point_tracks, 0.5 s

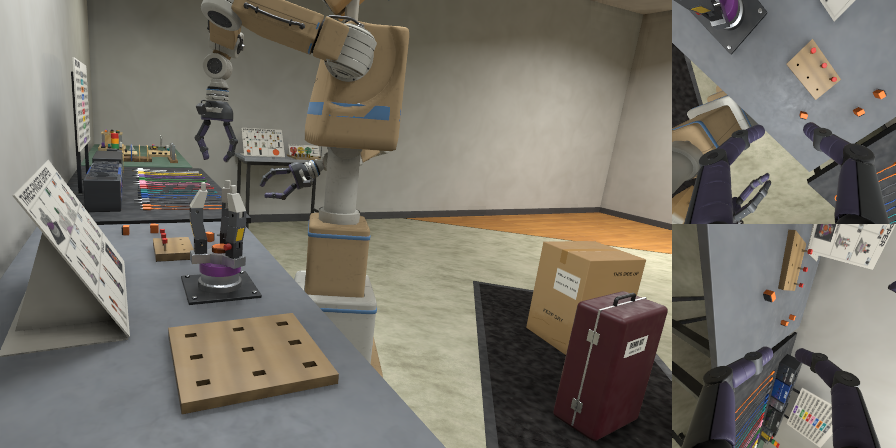R -228 -114 1465, -90 41 -16, -26 -79 -55, 25, tips 0 -21 146, 0 21 146. L -334 -191 1246, -8 97 23, -96 -13 24, 45, tips 0 31 146, 0 -30 147. Base. Camera 422, 8 -97 -24
0: (298.8, 173.9, 1.484)
1: (267.9, 193.9, 1.477)
2: (263.0, 182.4, 1.453)
3: (0.000, -0.021, 0.146)
4: (0.000, 0.021, 0.146)
10: (216.1, 110.5, 1.219)
11: (204.9, 153.5, 1.254)
12: (225.8, 155.8, 1.239)
13: (0.000, 0.031, 0.146)
14: (0.000, -0.030, 0.147)
base: (0.000, 0.000, 0.000)

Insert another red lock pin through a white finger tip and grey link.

0: (298.9, 173.9, 1.483)
1: (268.0, 193.9, 1.477)
2: (263.1, 182.3, 1.452)
10: (213.2, 111.7, 1.212)
11: (202.6, 154.6, 1.248)
12: (220.1, 157.2, 1.233)
13: (0.000, 0.026, 0.146)
14: (0.000, -0.025, 0.147)
